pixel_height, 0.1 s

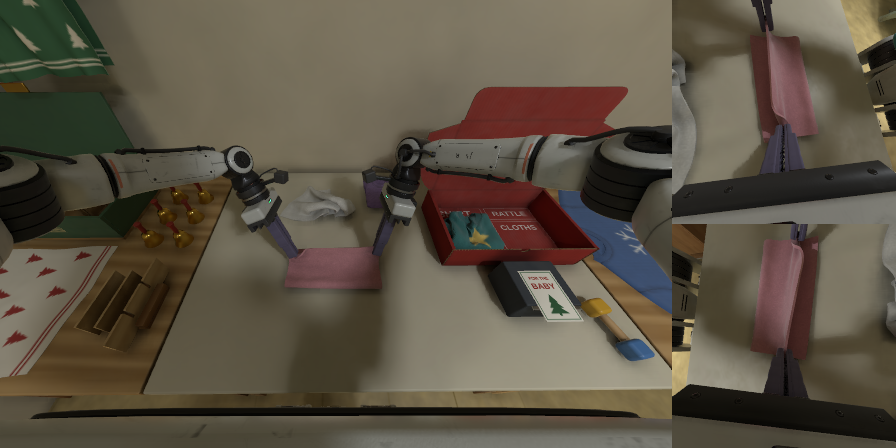R 111 503 334, -21 92 -32, 1 33 94, 3. L -118 507 330, 39 87 -31, -1 -34 -94, 3. Base. Head 0 50. Camera 550, 0 77 64, 100 0 0

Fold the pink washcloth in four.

R376248035497500500497 L292250031497500501502 B500500500 E500500
